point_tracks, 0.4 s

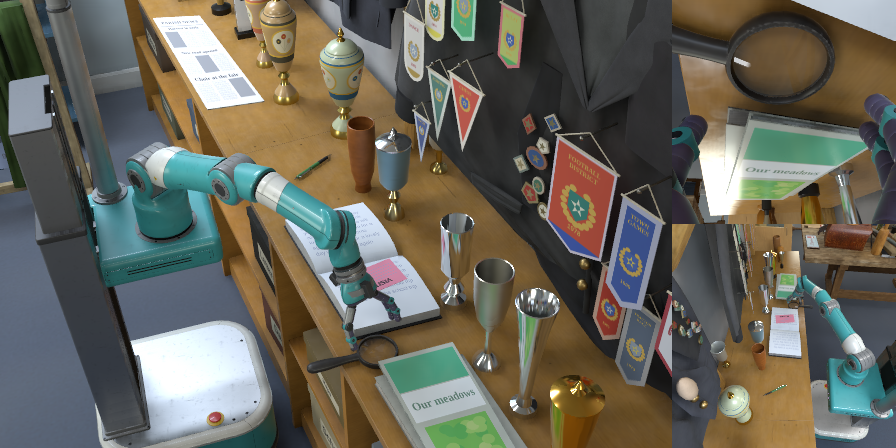R 75 208 1684, 34 87 36, 75 -48 45, 94, tips 0 -55 122, 10 54 123, -10 54 123. Camera 2079, -5 -77 -63
0: (352.6, 277.0, 1.642)
1: (351.5, 344.2, 1.659)
2: (394.0, 313.1, 1.710)
3: (0.000, -0.055, 0.122)
4: (0.010, 0.054, 0.123)
5: (-0.010, 0.054, 0.123)

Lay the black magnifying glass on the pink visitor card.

0: (352.9, 277.7, 1.644)
1: (351.8, 345.0, 1.660)
2: (394.0, 313.8, 1.712)
